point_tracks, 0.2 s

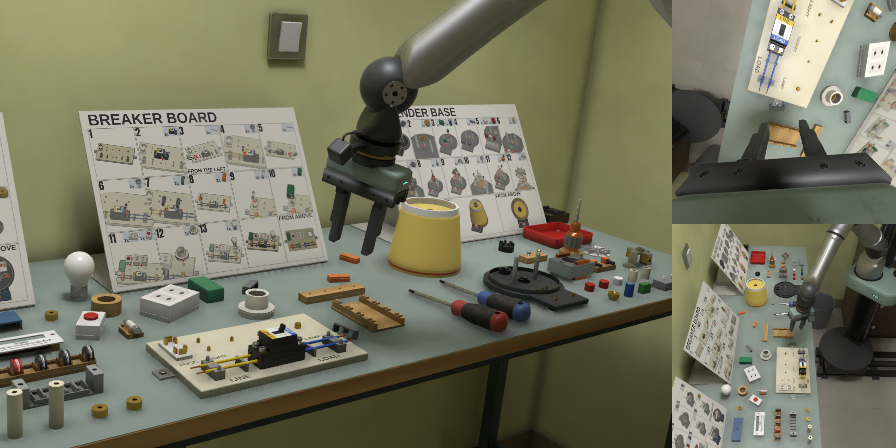R 23 21 1217, -21 91 37, -85 -36 39, 42. Camera 500, 9 -96 -27
0: (370.3, 158.6, 1.173)
1: (370.2, 246.1, 1.205)
2: (332.3, 230.1, 1.229)

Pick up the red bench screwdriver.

0: (383.0, 161.7, 1.182)
1: (381.5, 246.0, 1.225)
2: (342.1, 230.1, 1.241)
